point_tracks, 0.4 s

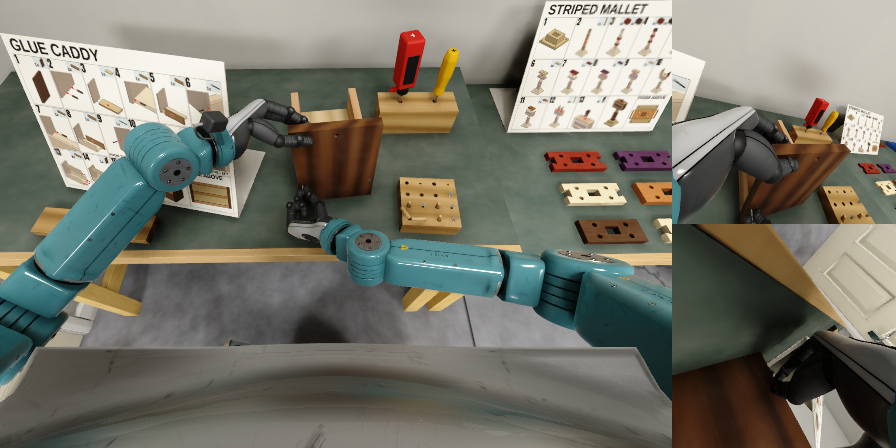R -70 -64 608, -19 -84 51, -86 39 32, 0, tips 15 37 124, 17 53 125, 7 45 62. L -52 -153 501, 89 15 43, 9 86 -50, 11, tips 16 -34 124, 21 -60 125, 4 -61 124. Base. Head 0 62. Camera 1365, 0 -47 -88
0: (310.0, 242.9, 0.546)
1: (305.5, 190.3, 0.604)
2: (297.6, 194.5, 0.611)
3: (0.015, 0.037, 0.124)
4: (0.017, 0.053, 0.125)
5: (0.007, 0.045, 0.062)
10: (231.6, 111.5, 0.449)
11: (304.9, 140.5, 0.493)
12: (304.2, 127.5, 0.509)
13: (0.016, -0.034, 0.124)
14: (0.021, -0.060, 0.125)
15: (0.004, -0.061, 0.124)
base: (0.000, 0.000, 0.000)
head: (0.000, 1.084)

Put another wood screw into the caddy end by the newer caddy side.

0: (310.0, 242.1, 0.547)
1: (306.8, 189.1, 0.604)
2: (296.4, 194.5, 0.613)
3: (0.015, 0.030, 0.124)
4: (0.016, 0.061, 0.125)
5: (0.007, 0.045, 0.064)
10: (232.6, 113.1, 0.453)
11: (305.0, 139.6, 0.500)
12: (304.5, 131.3, 0.510)
13: (0.020, -0.076, 0.100)
14: (0.019, -0.028, 0.108)
15: (0.005, -0.046, 0.117)
